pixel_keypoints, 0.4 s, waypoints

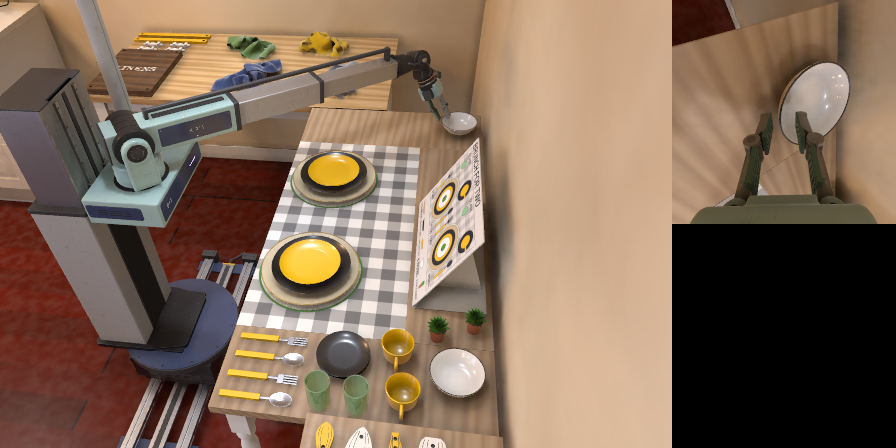R 392 -400 2053, 48 75 46, 80 -14 -59, 28. Camera 1181, -4 -73 -68

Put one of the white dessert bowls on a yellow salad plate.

R594302505601346505613341505
